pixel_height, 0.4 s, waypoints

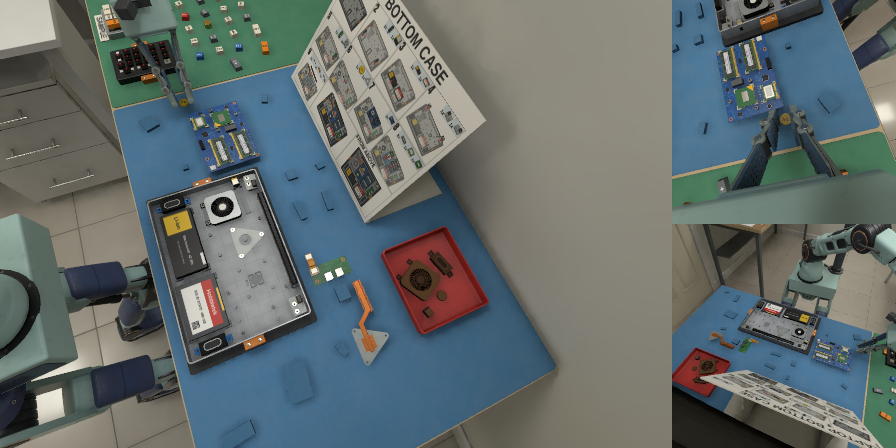R -290 594 530, 21 85 -48, -92 1 -38, 19. Camera 632, 8 92 37, 100 -8 0

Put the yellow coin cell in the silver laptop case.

R187116065500500500496
